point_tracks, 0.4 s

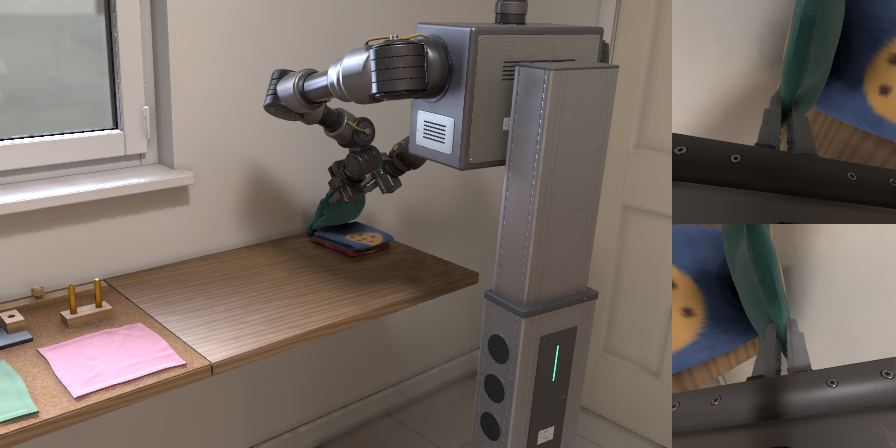R 74 -100 2091, -65 46 60, -41 -88 23, 8. L -11 -77 2019, -39 40 83, 41 88 -23, 8. Base. Camera 697, 3 -95 -31
0: (389.1, 167.8, 2.019)
1: (362.5, 193.0, 2.088)
2: (358.5, 184.6, 2.094)
10: (348.7, 176.1, 1.920)
11: (333.3, 199.9, 2.016)
12: (329.2, 191.1, 2.023)
base: (0.000, 0.000, 0.000)

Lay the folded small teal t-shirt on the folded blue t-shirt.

0: (391.4, 171.1, 2.013)
1: (364.4, 195.8, 2.083)
2: (360.6, 187.7, 2.089)
10: (351.4, 179.0, 1.916)
11: (335.7, 202.6, 2.012)
12: (331.6, 193.8, 2.018)
